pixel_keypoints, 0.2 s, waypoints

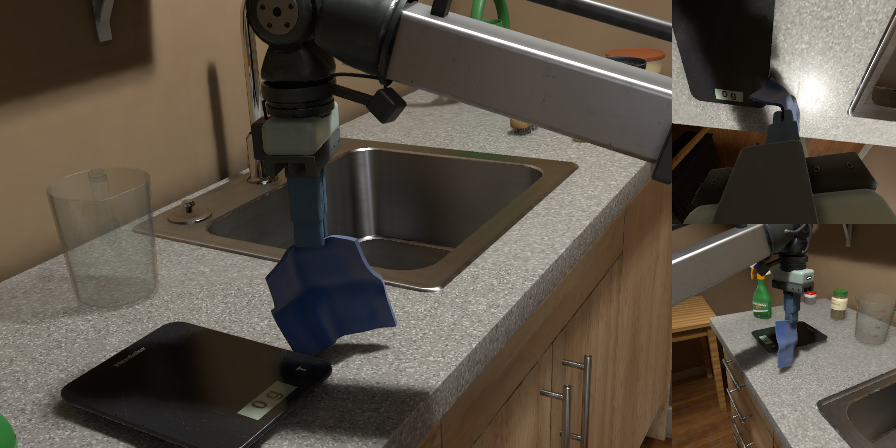R -25 8 842, 6 93 36, 24 -36 90, 2. Camera 1353, -7 -93 -36

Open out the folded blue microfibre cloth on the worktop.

R461323492468506495474497490
